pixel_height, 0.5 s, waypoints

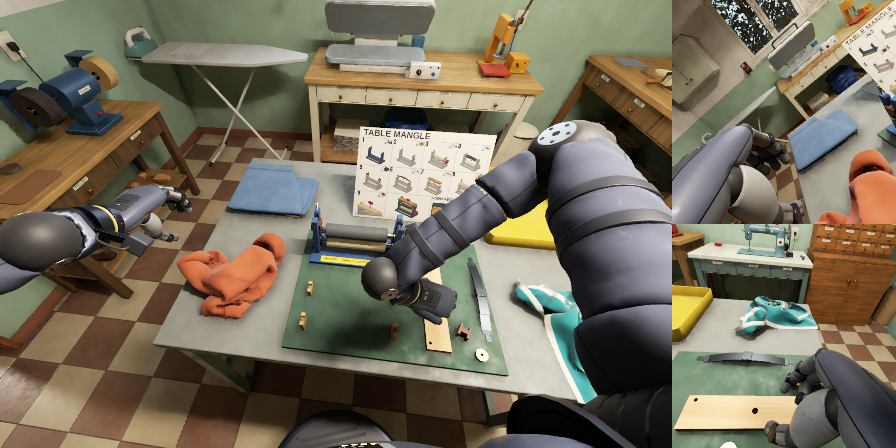R 222 571 284, 22 87 45, 90 0 -44, 21, tips 15 21 125, 15 72 125, 6 44 74, -10 41 65, -22 39 59. L -318 406 357, 5 94 34, -15 35 -93, 44, tips 15 -17 125, 21 -77 126, 4 -76 125, -12 -77 122, -27 -79 109. Base. Camera 708, 0 76 65, 100 0 0

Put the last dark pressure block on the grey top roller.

R467325069490513505500t500500500i500499500m500500500r500500500l500500500 L177221302500500500499t500500500i500500500m500500500r500499500l500500500 B500500500
